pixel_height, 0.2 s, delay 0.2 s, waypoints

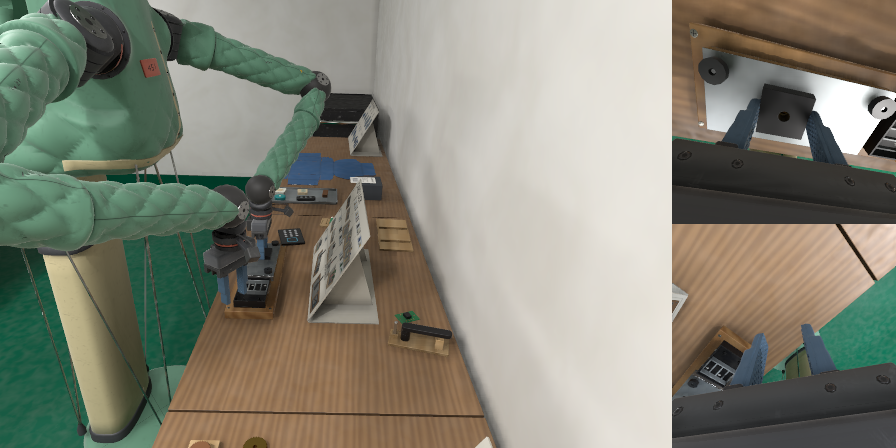R -209 562 823, 0 100 0, -54 0 -84, 40. L -212 683 1239, 0 100 0, 0 0 -100, 53. Base. Camera 745, 1 42 91, 100 -3 0

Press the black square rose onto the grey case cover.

R233292184 L262251059500500500490 B500500500
